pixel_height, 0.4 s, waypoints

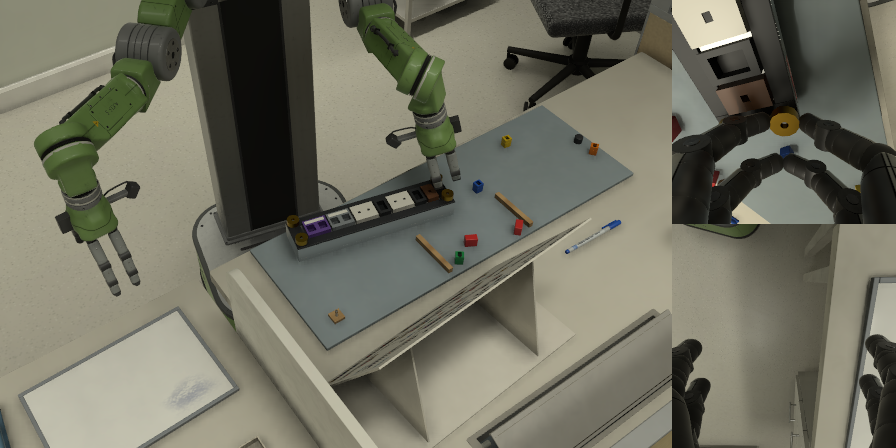R -421 1037 868, 0 100 0, 60 0 -80, 126, tips 18 -74 147, 18 74 147, -18 74 147, -18 -74 147. L 197 1059 1092, 26 97 3, -9 0 100, 21, tips 19 18 146, 18 -18 146, -18 -7 144, -18 7 144. Base. Camera 1129, -1 74 67, 100 2 0

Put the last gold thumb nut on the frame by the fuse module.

R105257092i500500500m500500500r500500500 L444173069500507500503t500501500i500499500m500498500r500501500 B500500500
